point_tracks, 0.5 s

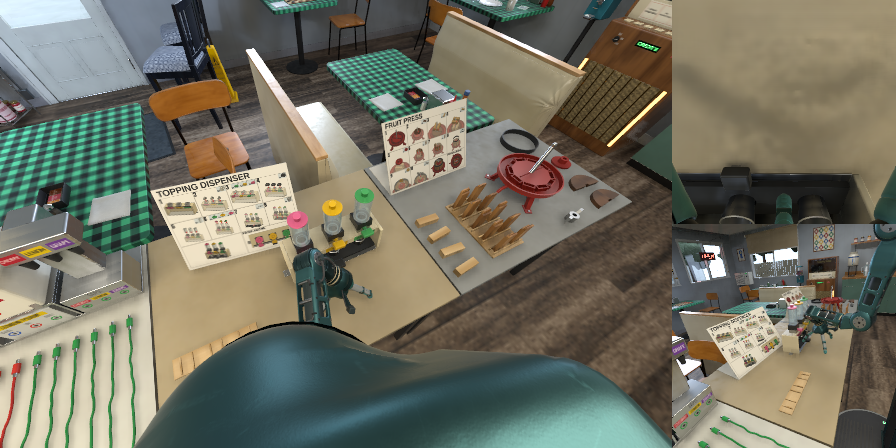R 0 232 844, -1 55 83, -100 -7 3, 148, tips 0 -109 135, 94 54 138, -93 54 138. Base. Head -25 55. Camera 848, 0 -57 -82
0: (335.5, 280.0, 0.743)
1: (360.4, 295.2, 0.841)
2: (309.6, 291.4, 0.846)
3: (0.000, -0.109, 0.135)
4: (0.094, 0.054, 0.138)
5: (-0.093, 0.054, 0.138)
base: (0.000, 0.000, 0.000)
head: (-0.438, 0.959)

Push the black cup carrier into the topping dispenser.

0: (347.2, 272.7, 0.757)
1: (370.6, 288.5, 0.854)
2: (320.5, 285.0, 0.859)
4: (0.094, 0.055, 0.138)
5: (-0.095, 0.055, 0.137)
